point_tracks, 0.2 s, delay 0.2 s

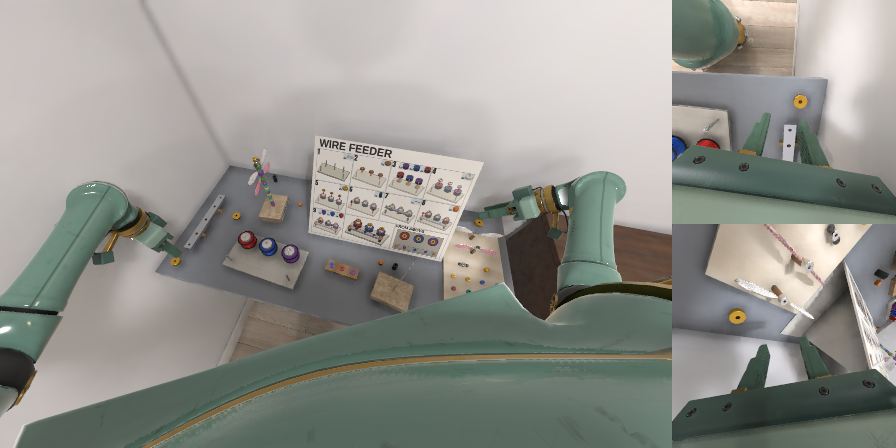R 442 -34 657, -56 18 81, -74 34 -58, 42. L -451 69 605, 0 53 85, -91 -36 22, 38. Base. Head -15 58. Camera 641, 0 -53 -85
0: (538.6, 200.9, 0.560)
1: (489.2, 208.3, 0.675)
2: (481.9, 214.8, 0.639)
10: (134.3, 225.3, 0.503)
11: (160.2, 244.5, 0.611)
12: (176.1, 252.7, 0.598)
base: (0.000, 0.000, 0.000)
head: (-0.262, 1.012)

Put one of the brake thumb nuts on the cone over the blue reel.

0: (528.0, 204.7, 0.585)
1: (492.2, 212.4, 0.708)
2: (479.1, 218.2, 0.687)
10: (134.5, 225.2, 0.503)
11: (160.3, 244.4, 0.611)
12: (176.2, 252.6, 0.598)
head: (-0.261, 1.012)
